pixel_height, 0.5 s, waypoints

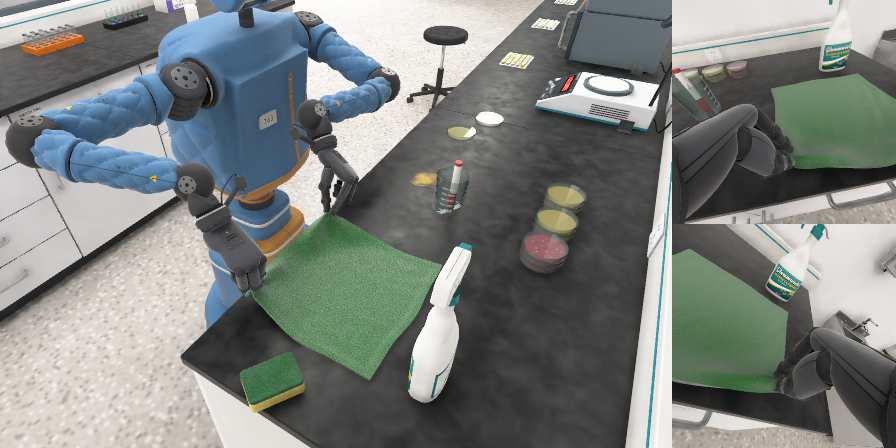R -169 629 577, 2 100 -1, 70 -2 -72, 0, tips 16 36 124, 24 51 125, 6 44 72, -13 41 64. L -19 631 813, -24 88 -40, -92 -8 39, 0, tips 16 -36 124, 24 -53 126, 6 -44 67, -13 -41 60. Camera 693, -1 64 77, 100 2 0

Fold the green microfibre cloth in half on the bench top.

R251278073t502515495i499485494m500500494r500500495 L331203071t501491498i499507498m500500500r500500500
